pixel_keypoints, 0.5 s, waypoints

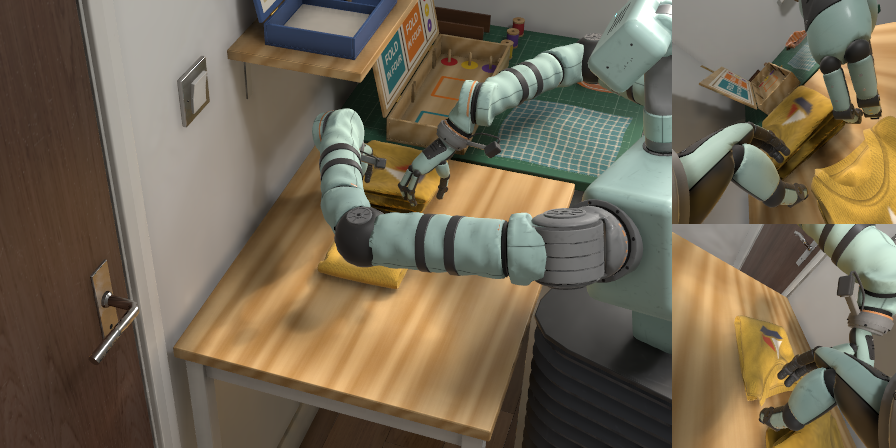R 168 -51 1995, 1 79 61, -95 20 -24, 41, tips 13 13 105, 18 66 106, 3 66 105. L 47 -73 2027, 2 79 61, -29 59 -75, 40, tips 13 -13 104, 18 -65 105, 3 -66 106. Base. Camera 1268, -1 -79 -61

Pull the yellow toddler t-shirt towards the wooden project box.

R588389493601472486569466499t500500500i500500500m500500500 L520370493513464492525436494t500500500i500499501m500500500
